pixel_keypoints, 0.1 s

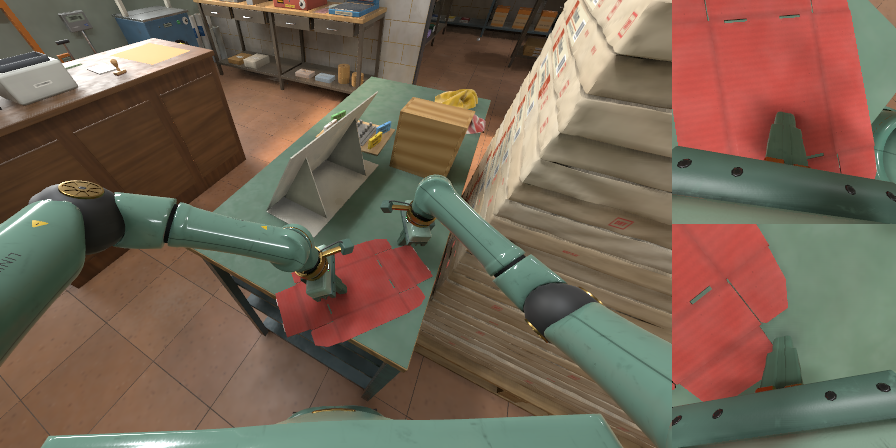R 190 49 710, -11 55 83, -1 -84 55, 0. L 14 160 612, 48 56 68, 3 76 -64, 0. Base. Head -2 50. Camera 590, 0 -64 -77

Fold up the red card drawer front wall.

R585496490569534490568525491 L476557524502596518501581525 B500500500
